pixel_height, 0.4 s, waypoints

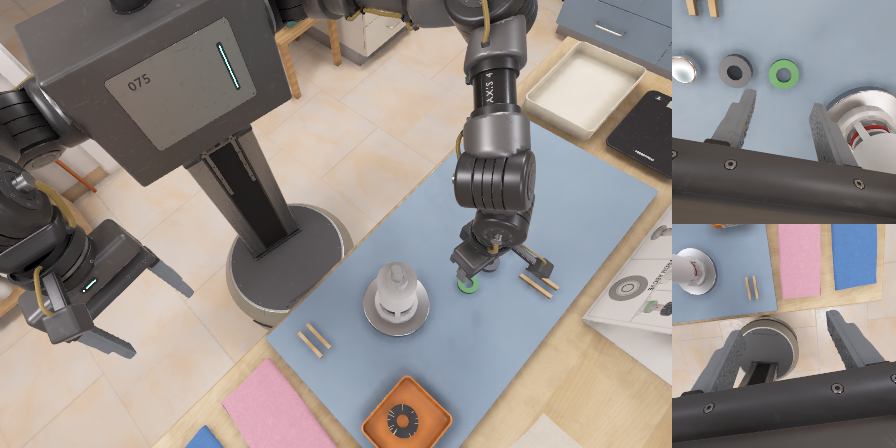R -271 438 116, 20 96 -17, -64 0 -77, 80. L 172 723 267, 0 100 0, -82 0 -57, 54. Base. Camera 840, -11 88 45, 99 12 0

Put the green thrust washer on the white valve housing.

R153316402500500500500 L469279044500500500500 B500500500
